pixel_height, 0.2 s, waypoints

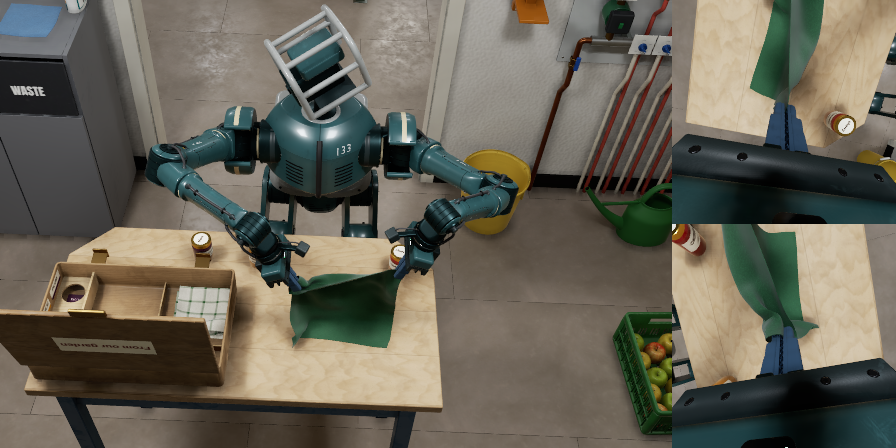R -49 1420 1051, 42 91 -1, -3 0 -100, 2. L 190 1389 1069, -34 94 0, 2 0 100, 2. Base. Camera 1586, 2 75 66, 100 -3 0

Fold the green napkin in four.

R294284167497498500498 L399271198500500500498 B500500500
